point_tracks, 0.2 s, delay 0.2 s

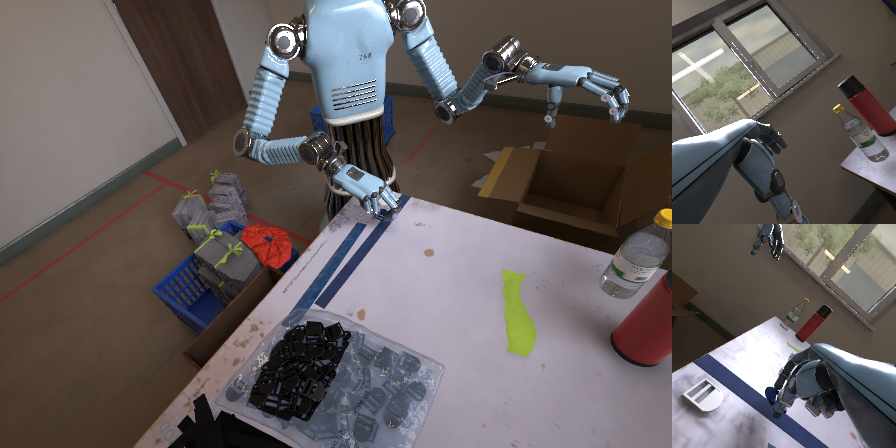R 122 -33 918, 21 72 66, 79 26 -55, 24, tips 16 68 126, 25 108 128, 6 110 128, -9 64 58, -22 62 51. L 561 -240 767, 41 83 38, -53 -13 84, 108, tips 16 -23 126, 25 -155 127, 6 -155 127, -11 -156 122, -28 -156 103. Camera 1404, -15 -70 -70
0: (373.5, 175.0, 0.839)
1: (372.6, 208.9, 0.930)
2: (386.6, 212.9, 0.906)
3: (0.016, 0.068, 0.126)
4: (0.025, 0.108, 0.128)
5: (0.006, 0.110, 0.128)
6: (-0.009, 0.064, 0.058)
7: (-0.022, 0.062, 0.051)
10: (573.3, 65.0, 0.721)
11: (550.7, 121.5, 0.821)
12: (615.0, 113.8, 0.713)
13: (0.016, -0.023, 0.126)
14: (0.025, -0.155, 0.127)
15: (0.006, -0.155, 0.127)
16: (-0.011, -0.156, 0.122)
17: (-0.028, -0.156, 0.103)

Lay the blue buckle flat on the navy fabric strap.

0: (373.7, 177.2, 0.844)
1: (375.1, 211.4, 0.931)
2: (384.5, 214.1, 0.914)
3: (0.017, 0.078, 0.125)
4: (0.024, 0.102, 0.127)
5: (0.007, 0.102, 0.126)
6: (-0.010, 0.065, 0.058)
7: (-0.021, 0.062, 0.051)
10: (573.2, 64.9, 0.721)
11: (550.7, 121.5, 0.821)
12: (615.0, 113.7, 0.713)
